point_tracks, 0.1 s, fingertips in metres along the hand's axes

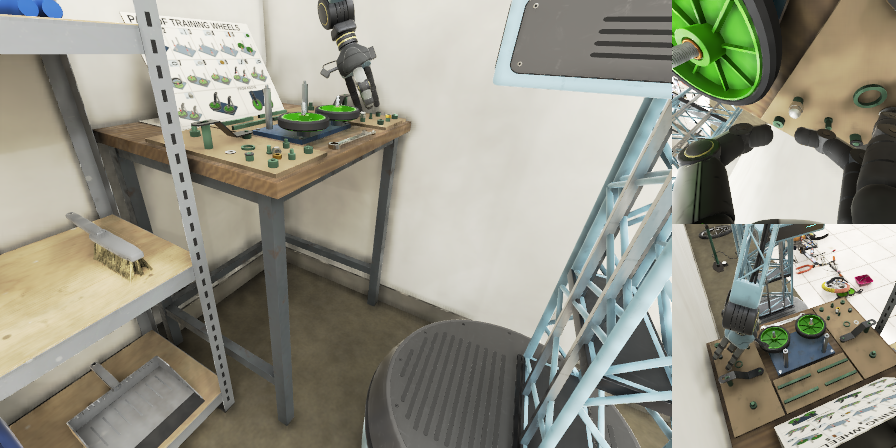R 102 -351 964, 37 91 21, 8 -25 96, 25, tips 0 -25 158, 30 123 158, 0 23 160, -30 125 156. Base. Camera 1012, 3 -87 -49
0: (354.7, 65.7, 0.939)
1: (369.1, 105.2, 0.942)
2: (368.8, 106.7, 0.986)
3 thumb: (0.000, -0.025, 0.158)
4 index: (0.030, 0.123, 0.158)
5 middle: (0.000, 0.023, 0.160)
6 ring: (-0.030, 0.125, 0.156)
base: (0.000, 0.000, 0.000)

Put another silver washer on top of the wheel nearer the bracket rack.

0: (355.8, 66.1, 0.937)
1: (370.3, 105.6, 0.939)
2: (370.0, 107.2, 0.983)
3 thumb: (0.000, -0.026, 0.158)
4 index: (0.030, 0.127, 0.153)
6 ring: (-0.030, 0.124, 0.156)
